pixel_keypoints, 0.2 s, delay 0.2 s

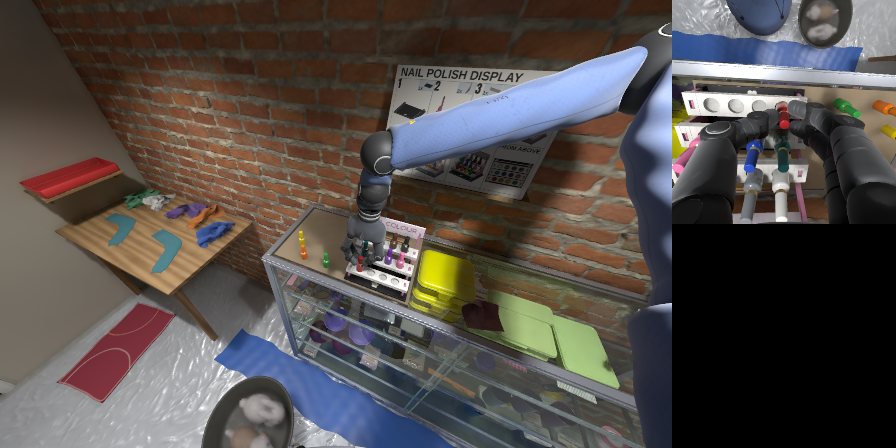R 79 112 718, -5 75 66, -91 -31 29, 10, tips 0 -17 176, 15 14 177, -15 18 178. Base. Head 0 40. Camera 1768, 0 -76 -65

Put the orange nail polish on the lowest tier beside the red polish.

R528506489530551488518544492t500498501i500504501m500500500 B500500500 E501500
